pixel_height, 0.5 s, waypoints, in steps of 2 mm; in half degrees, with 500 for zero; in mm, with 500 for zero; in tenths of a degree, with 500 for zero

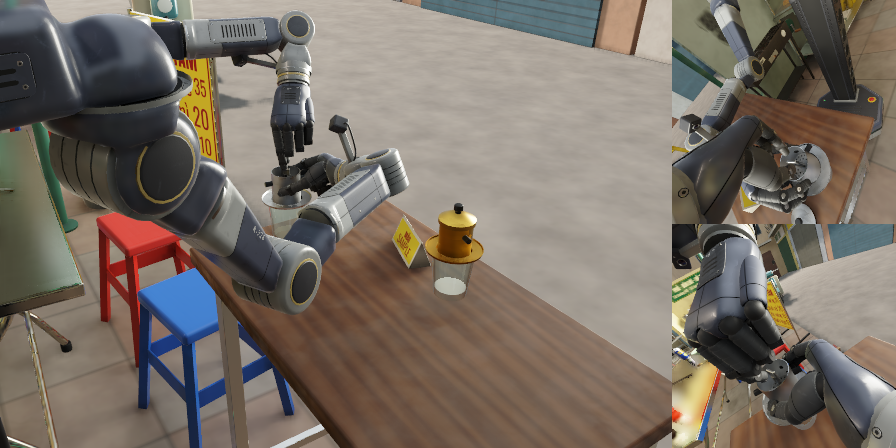R -89 501 1079, -87 47 14, 15 0 99, 49, tips 15 15 124, 24 79 126, 6 79 126, -10 43 56, -22 42 51. L -94 453 1079, 0 100 0, 2 0 100, 6, tips 15 -32 124, 16 -61 125, 6 -45 67, -9 -41 59, -21 -40 53. Base. Camera 1437, 0 48 88, 100 0 0

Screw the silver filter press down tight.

R288184467500500500485t501524495i499489499m499490498r500500500l501500501 L284160492500376500501t500501500i500499500m500501505r499500506l500501504 B500500500
